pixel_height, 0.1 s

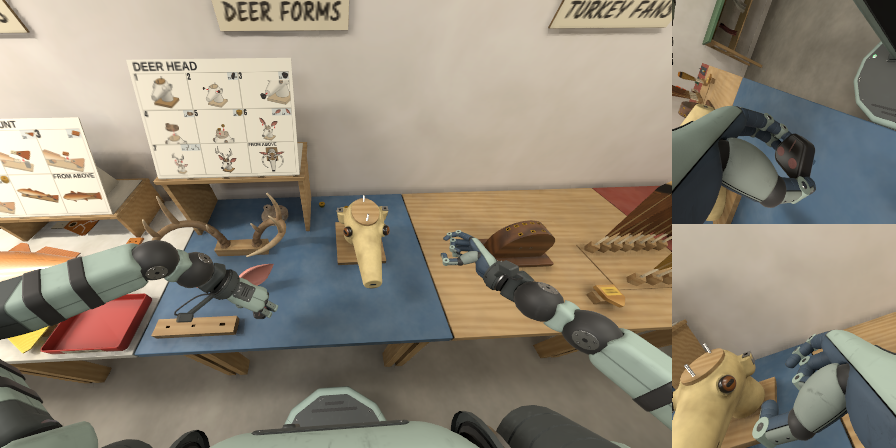R 262 453 329, -85 34 40, 42 -2 91, 27, tips 13 12 91, 13 66 92, 5 37 62, -8 34 55. L -196 576 220, -1 99 15, -97 -5 25, 38, tips 12 -14 104, 20 -64 105, 4 -65 105, -8 -36 47. Base. Head -3 48. Camera 684, 0 75 66, 100 0 0

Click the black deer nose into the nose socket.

R441245231500500500501t500500500i500500500m500500499r500500500 L273306109506500499485t503471492i498515497m500514496r500500500 B500500500
